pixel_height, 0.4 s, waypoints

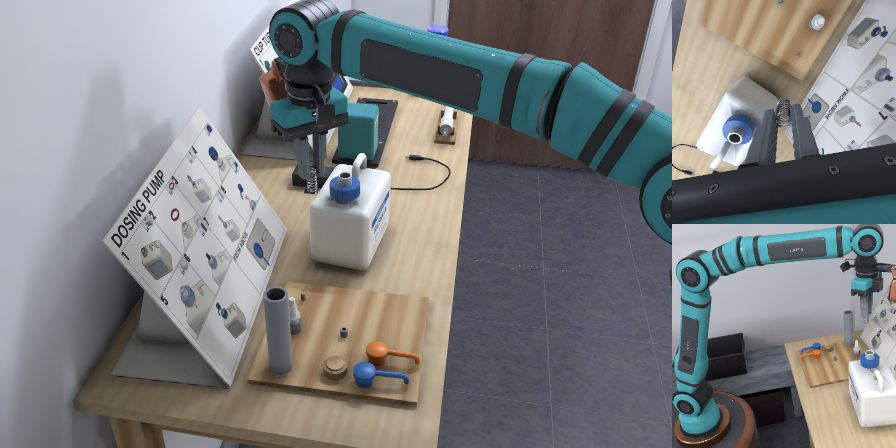R -44 563 968, 0 100 0, -86 0 -52, 16. Camera 815, 0 57 82, 100 1 0

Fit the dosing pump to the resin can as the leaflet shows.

R342142249500500500498
